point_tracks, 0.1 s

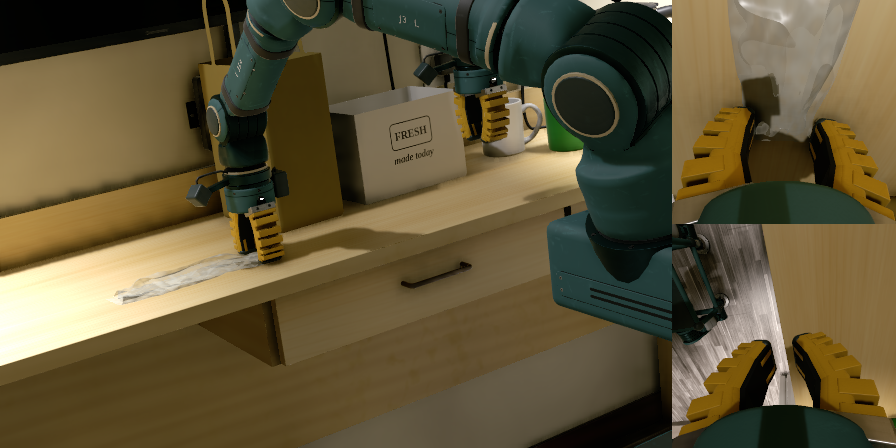R 219 -135 1652, 14 96 26, -50 -15 85, 18. L -111 36 1613, 14 96 26, -50 -16 85, 47. Camera 444, -14 -96 -26
0: (474.5, 50.3, 1.621)
1: (491.1, 132.4, 1.636)
2: (475.4, 130.3, 1.668)
10: (244.6, 167.6, 1.583)
11: (247.4, 244.3, 1.642)
12: (268.3, 252.5, 1.585)

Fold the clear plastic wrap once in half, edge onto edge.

0: (474.3, 50.4, 1.621)
1: (490.6, 132.5, 1.637)
2: (475.6, 130.4, 1.667)
10: (245.1, 169.7, 1.583)
11: (248.3, 246.4, 1.641)
12: (268.6, 254.4, 1.586)
